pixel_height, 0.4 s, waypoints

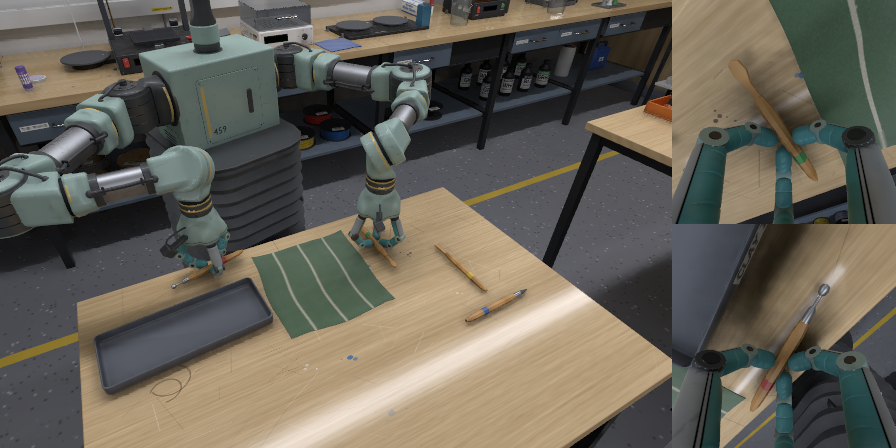R -263 618 655, 0 100 0, -58 0 82, 16, tips 0 -19 133, 12 7 133, -14 8 133. L 89 620 734, 0 100 0, -90 0 -44, 16, tips 0 19 133, 13 -8 133, -12 -7 133. Base. Camera 628, 0 61 79, 100 0 0

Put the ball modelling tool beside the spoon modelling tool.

R209259031500501500484t500506497i499498497m505497497 L376236026500495500484t500495497i497503497m502502497
